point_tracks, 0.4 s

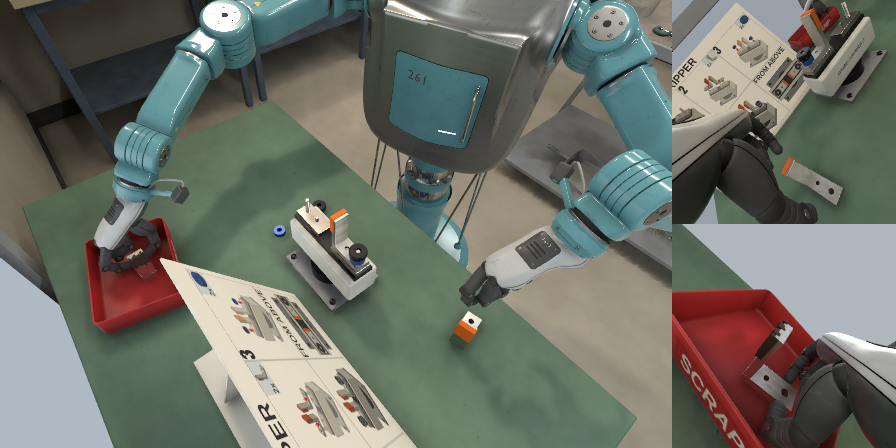R -369 70 728, 5 67 74, -72 54 -43, 14, tips 17 27 108, 17 67 109, 7 45 63. L 227 102 564, -1 61 79, 93 -29 23, 43, tips 16 -4 123, 16 -81 114, 6 -44 74. Base. Camera 622, 1 -61 -79
0: (107.2, 216.8, 0.638)
1: (147.1, 254.9, 0.735)
2: (129.9, 265.6, 0.720)
3: (0.017, 0.027, 0.108)
4: (0.017, 0.067, 0.109)
5: (0.007, 0.045, 0.063)
10: (523.1, 246.4, 0.470)
11: (508.9, 285.8, 0.572)
12: (472.7, 300.4, 0.557)
13: (0.016, -0.004, 0.123)
14: (0.016, -0.081, 0.114)
15: (0.006, -0.044, 0.074)
base: (0.000, 0.000, 0.000)

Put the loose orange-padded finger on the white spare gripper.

0: (95.3, 193.9, 0.598)
1: (141.4, 236.0, 0.697)
2: (118.3, 249.7, 0.678)
3: (0.016, 0.021, 0.106)
4: (0.016, 0.073, 0.108)
5: (0.007, 0.044, 0.070)
10: (517.7, 252.6, 0.479)
11: (502.2, 296.4, 0.575)
12: (472.1, 298.5, 0.573)
13: (0.016, -0.017, 0.112)
14: (0.017, -0.071, 0.107)
